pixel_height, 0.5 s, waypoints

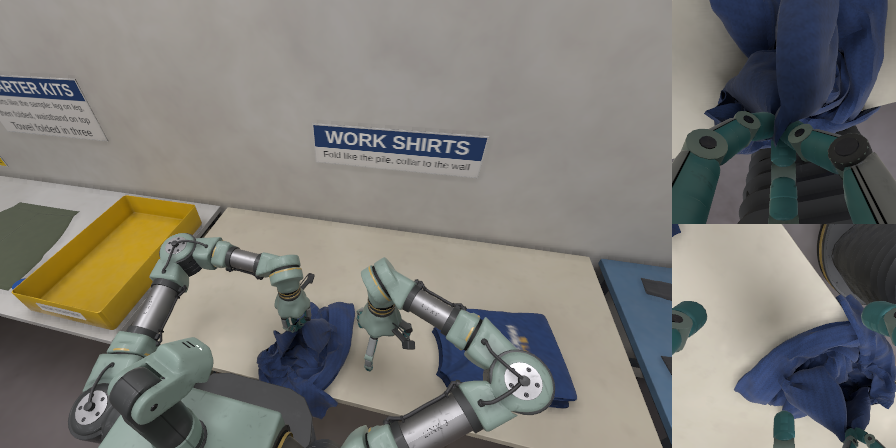R 70 785 442, 0 100 0, -100 0 -10, 114, tips 0 -65 147, 56 33 146, -56 32 147. L -153 871 554, 0 100 0, 100 0 -3, 0, tips 0 4 148, 11 -7 149, -6 -4 149. Base. Camera 1045, -3 66 75, 100 4 0

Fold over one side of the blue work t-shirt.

R378341261500500500501t500500500i501500500m500500500 L284311200500452500510t500484490i478513486m520512486 B500500500
